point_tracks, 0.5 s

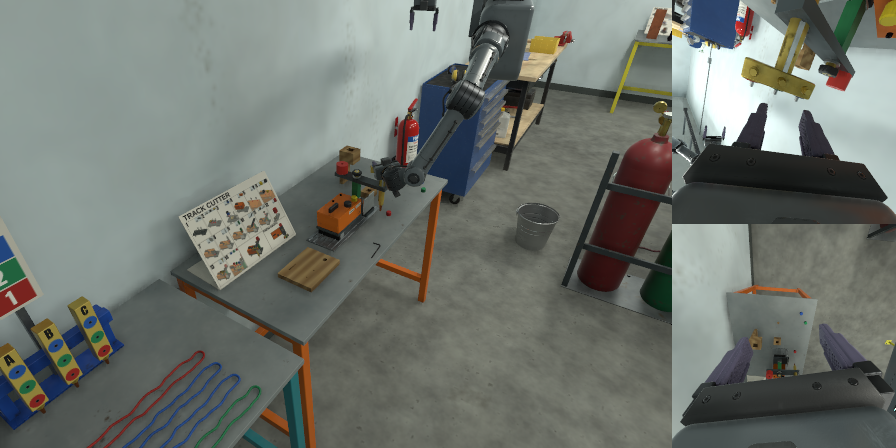R 398 -901 1966, 1 82 57, 95 17 -26, 94. L 180 -238 1696, -13 -38 91, -97 22 -4, 46. Base. Camera 1079, -1 -82 -57
0: (424.7, -2.7, 1.897)
1: (409.5, 26.0, 1.981)
2: (434.4, 27.3, 1.951)
10: (387.6, 171.2, 1.586)
11: (372.3, 164.7, 1.695)
12: (388.4, 161.1, 1.697)
base: (0.000, 0.000, 0.000)

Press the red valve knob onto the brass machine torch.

10: (394.4, 146.2, 1.596)
11: (374.1, 164.1, 1.690)
12: (387.3, 152.1, 1.723)
